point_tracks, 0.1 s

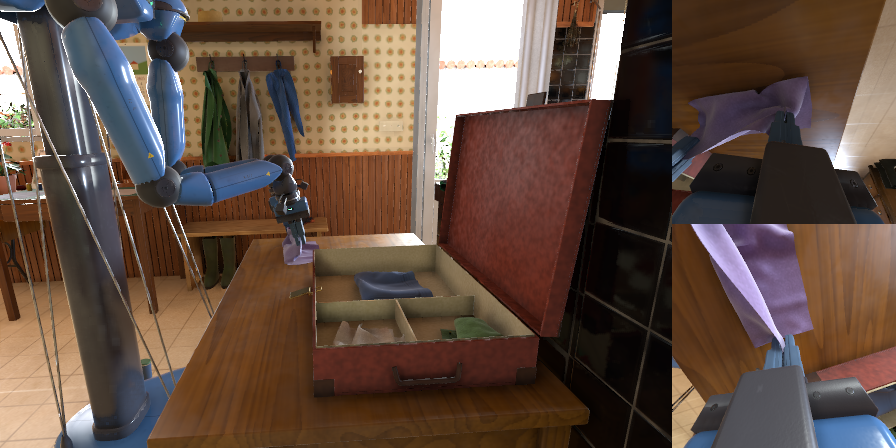R -107 48 1114, 22 91 35, 97 -23 -2, 6. L -156 17 1284, 27 96 12, 28 -20 94, 2. Base. Camera 388, -2 -97 -24
0: (288.8, 201.6, 1.072)
1: (295.2, 239.9, 1.114)
2: (303.7, 237.9, 1.114)
10: (279.9, 194.4, 1.269)
11: (291.0, 227.3, 1.294)
12: (288.5, 228.7, 1.273)
base: (0.000, 0.000, 0.000)

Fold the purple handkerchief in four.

0: (294.5, 205.0, 1.077)
1: (301.1, 243.1, 1.117)
2: (307.7, 241.6, 1.117)
10: (283.8, 196.6, 1.272)
11: (294.6, 229.4, 1.298)
12: (291.7, 231.0, 1.274)
